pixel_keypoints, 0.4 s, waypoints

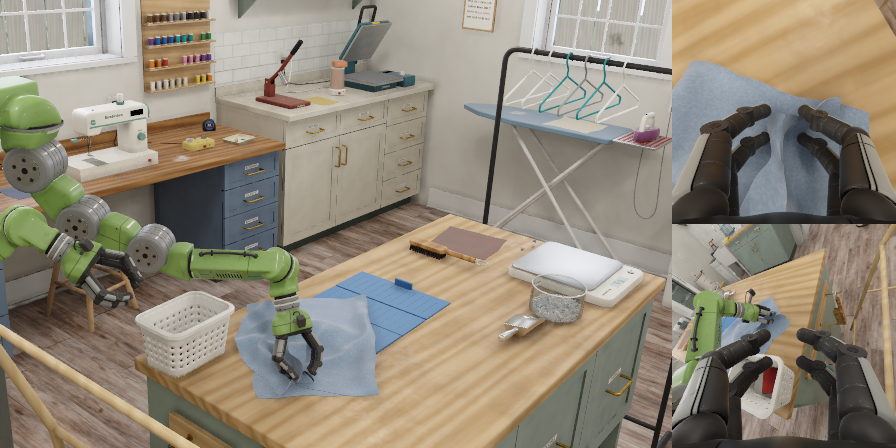R -437 138 1652, 82 54 20, -33 73 -59, 28, tips 19 -22 146, 18 22 147, -18 22 147, -18 -22 147. L -80 346 1829, 22 98 -2, -92 20 -35, 29, tips 19 23 146, 18 -22 146, -18 -24 146, -18 24 146. Camera 1924, 5 -93 -36

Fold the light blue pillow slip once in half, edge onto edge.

R245551500301581501288611499t500500500i500500500m500500500r500500500 L456608490456688489479679491t500499500i500500500m500500500r500499500
